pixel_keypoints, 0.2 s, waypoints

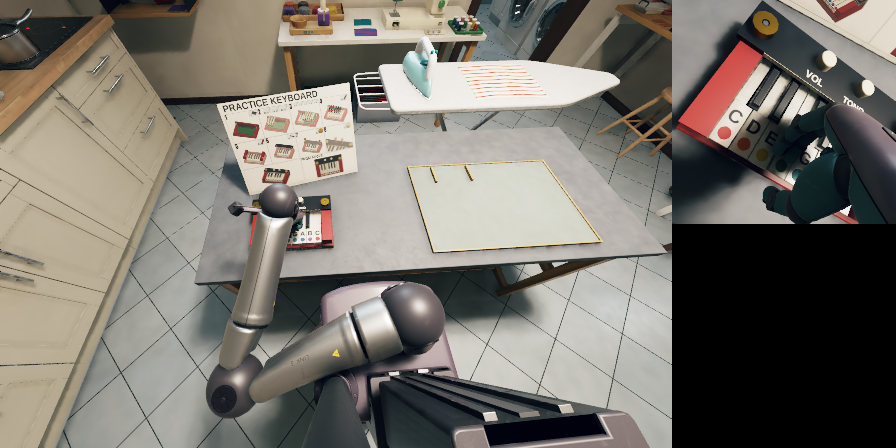R -154 47 676, -7 79 61, -7 -62 78, 31, tips 15 24 125, 24 70 125, 6 70 125, -10 40 66, -21 39 59. Base. Head -4 60. Camera 669, 0 -50 -87

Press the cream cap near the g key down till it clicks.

R444468484446530476449508494t500492499i498511500m499514502r500500500l500500500 B500500500
